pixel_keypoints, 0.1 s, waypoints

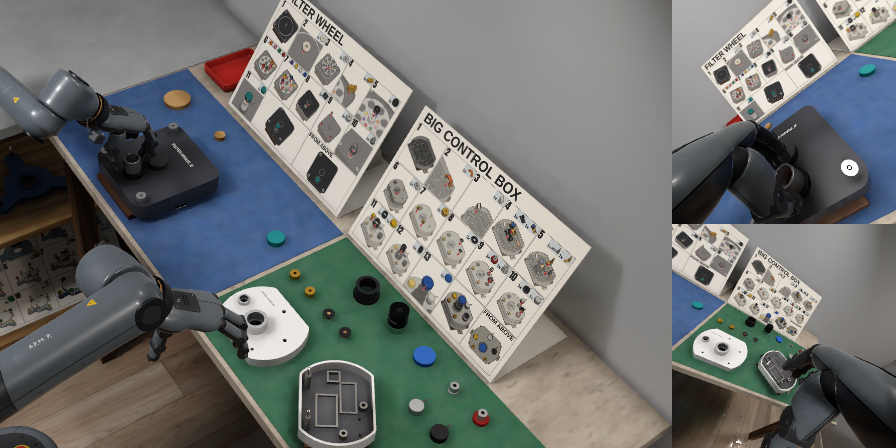R -202 172 1333, -8 70 71, 93 -20 30, 96, tips 17 -13 122, 29 106 123, 6 107 125, -18 107 121. L -398 -127 1811, -8 70 71, -76 41 -50, 41, tips 17 -18 124, 26 -76 124, 6 -76 125, -13 -40 66. Base. Camera 2180, 8 -70 -71

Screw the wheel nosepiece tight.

R357596500 L292330500287408503306396498t500488500i499511500m500512500r500499499 B500500500
